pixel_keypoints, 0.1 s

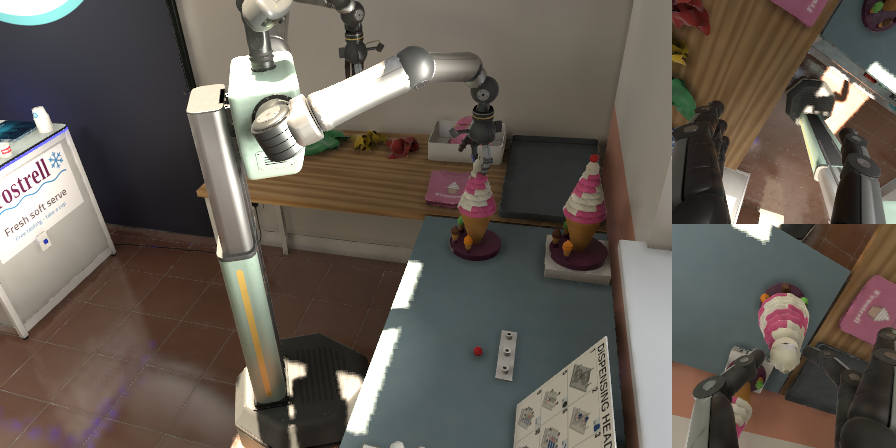R 431 -178 1675, 9 82 56, -17 -54 82, 43, tips 0 -31 145, 23 100 132, 0 29 147, -23 100 131. L 73 -464 1875, 9 83 55, 13 54 -83, 126, tips 0 76 145, 23 -74 147, 0 -74 147, -23 -74 147. Base. Camera 1902, -10 -83 -55

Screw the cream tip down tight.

R644355500650415502634405498t500500500i500503498m500500500r500502499 L518239500524304500517282500 B500500500
